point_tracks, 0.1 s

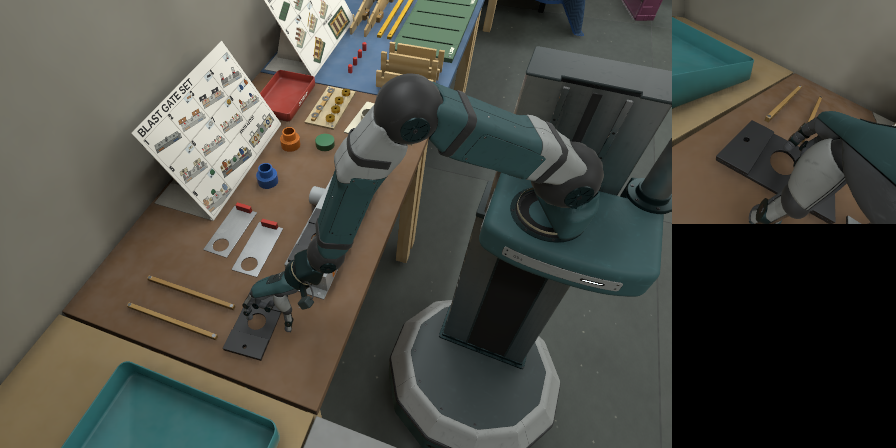R -150 214 1060, -9 84 53, -95 -23 20, 53, tips 16 -1 124, 15 91 124, 6 43 74. Base. Camera 1801, -4 -63 -78
0: (267.9, 277.1, 0.997)
1: (282.4, 324.1, 1.053)
2: (251.9, 315.3, 1.068)
3: (0.016, -0.001, 0.124)
4: (0.015, 0.091, 0.124)
5: (0.006, 0.043, 0.074)
base: (0.000, 0.000, 0.000)

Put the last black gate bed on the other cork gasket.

0: (267.9, 277.2, 0.997)
1: (279.3, 323.2, 1.054)
2: (254.9, 316.1, 1.066)
3: (0.015, 0.010, 0.115)
4: (0.016, 0.080, 0.110)
